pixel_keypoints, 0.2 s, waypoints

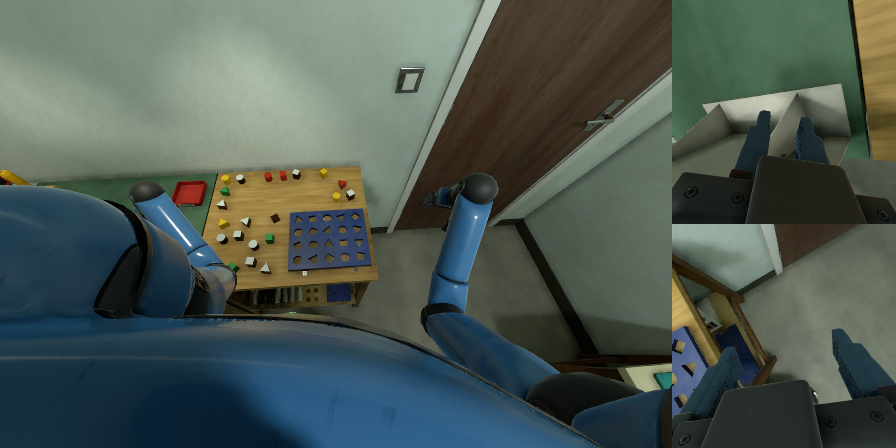R 349 -60 733, 11 8 99, 97 22 -13, 94. L -620 15 791, -45 44 78, 80 58 14, 28. Base. Camera 1636, 0 -50 -87

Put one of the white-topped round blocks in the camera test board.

R620460499 L319481499 B499503501
